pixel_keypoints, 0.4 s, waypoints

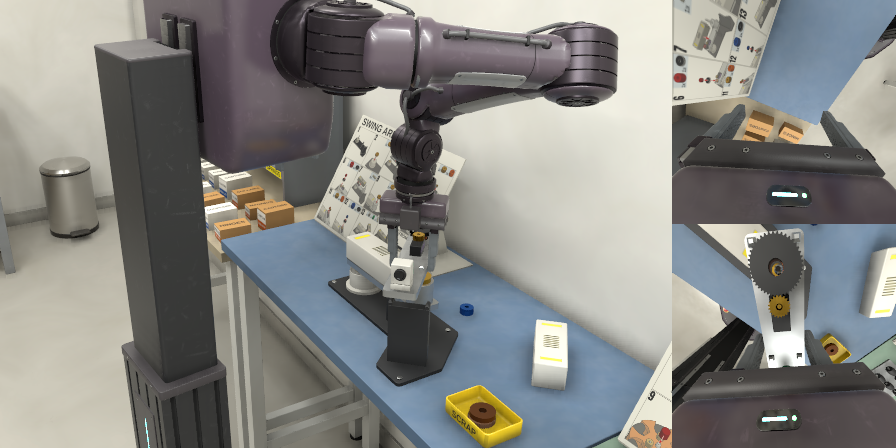R 133 64 1284, 1 92 40, 96 10 -26, 56. L -92 -155 1764, 0 92 40, -66 30 -69, 110. Base. Camera 772, -1 -92 -40

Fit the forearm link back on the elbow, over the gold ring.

R577475507557566506593572508 L460329500442412500479393500
